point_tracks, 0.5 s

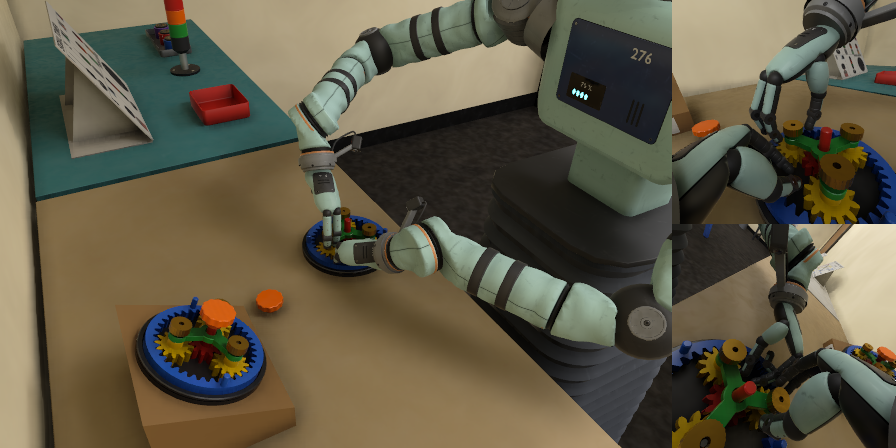R -11 17 932, 0 80 60, 15 60 -79, 35, tips 13 15 104, 18 63 105, 3 63 106. L 27 56 939, -6 18 98, 100 -4 7, 0, tips 13 -31 104, 13 -49 105, 4 -36 63. Base. Camera 620, 0 -80 -60
0: (328.3, 175.2, 0.860)
1: (326.8, 223.4, 0.954)
2: (331.2, 242.3, 0.910)
3: (0.013, 0.015, 0.104)
4: (0.018, 0.063, 0.105)
5: (0.003, 0.063, 0.106)
10: (357.2, 245.4, 0.821)
11: (355.6, 254.0, 0.940)
12: (344.6, 254.6, 0.938)
13: (0.013, -0.031, 0.104)
14: (0.013, -0.049, 0.105)
15: (0.004, -0.036, 0.063)
base: (0.000, 0.000, 0.000)

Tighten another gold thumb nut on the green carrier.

0: (327.6, 174.7, 0.859)
1: (318.9, 230.4, 0.936)
2: (338.0, 234.8, 0.925)
3: (0.013, 0.025, 0.104)
4: (0.018, 0.054, 0.105)
5: (0.003, 0.055, 0.106)
10: (356.3, 249.4, 0.828)
11: (355.9, 258.1, 0.946)
12: (343.2, 258.8, 0.945)
13: (0.005, -0.028, 0.104)
14: (0.012, -0.051, 0.106)
